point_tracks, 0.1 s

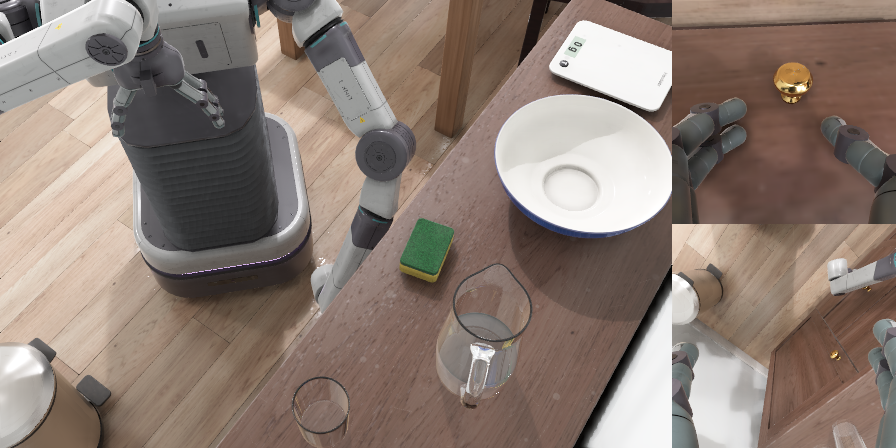R -249 -152 1054, 4 54 84, 99 -15 6, 126, tips 0 -75 146, 12 74 147, -12 74 147. L 115 286 1719, 55 63 54, 58 -76 29, 56, tips 0 37 145, 12 -36 146, -12 -37 147. Camera 1734, -4 -54 -84
0: (146.1, 60.9, 0.953)
1: (117.6, 127.3, 1.050)
2: (216.1, 113.0, 1.058)
3: (0.000, -0.075, 0.146)
4: (0.012, 0.074, 0.147)
5: (-0.012, 0.074, 0.147)
10: (355.9, 313.3, 1.654)
11: (391.4, 328.5, 1.730)
12: (373.7, 353.9, 1.708)
13: (0.000, 0.037, 0.145)
14: (0.012, -0.036, 0.146)
15: (-0.012, -0.037, 0.147)

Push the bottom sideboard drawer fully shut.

0: (146.0, 61.1, 0.953)
1: (117.6, 127.5, 1.050)
2: (216.1, 113.1, 1.058)
10: (359.3, 315.5, 1.649)
11: (395.3, 330.4, 1.725)
12: (377.4, 356.8, 1.702)
13: (0.000, 0.038, 0.145)
15: (-0.012, -0.040, 0.147)
